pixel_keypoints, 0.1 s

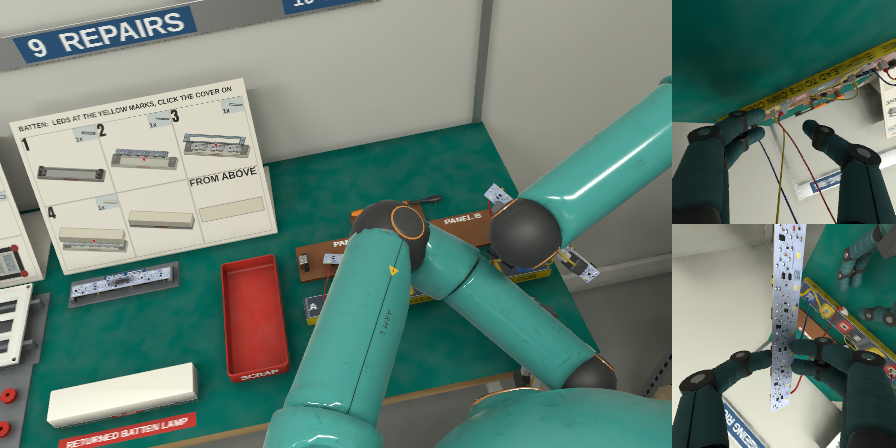R 268 -3 852, 31 -6 95, -54 81 22, 16, tips 0 -19 129, 12 14 131, -12 14 131. L 263 123 965, -18 -30 94, -94 -22 -25, 41, tips 0 29 145, 12 -28 146, -12 -29 147. Base. Camera 910, -10 -64 -76

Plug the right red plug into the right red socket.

R688503500694487502684505498t500504498i500498499m500495497 L697644520643595519678606520t500499500i500500500m500500500 B500500500
